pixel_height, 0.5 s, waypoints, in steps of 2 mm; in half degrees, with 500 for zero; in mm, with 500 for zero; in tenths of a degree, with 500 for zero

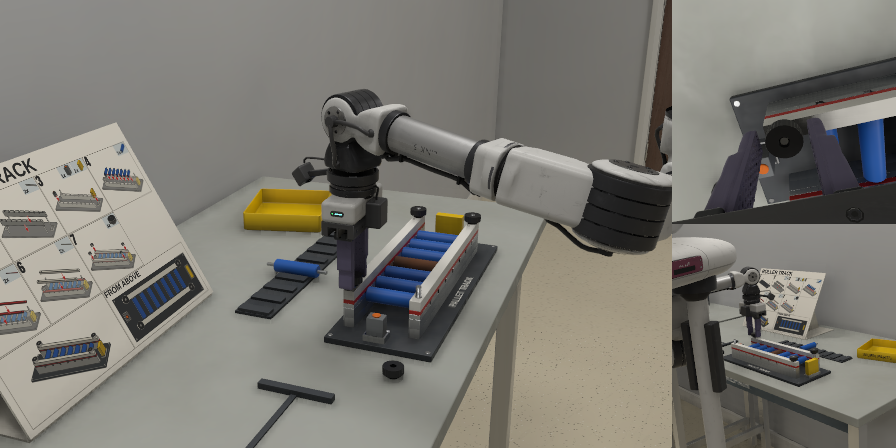R 21 449 1041, 0 100 0, 39 0 92, 37. Base. Camera 1354, 0 34 94, 100 1 0

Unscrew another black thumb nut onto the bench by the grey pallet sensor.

R352273453500640500500 B500500500
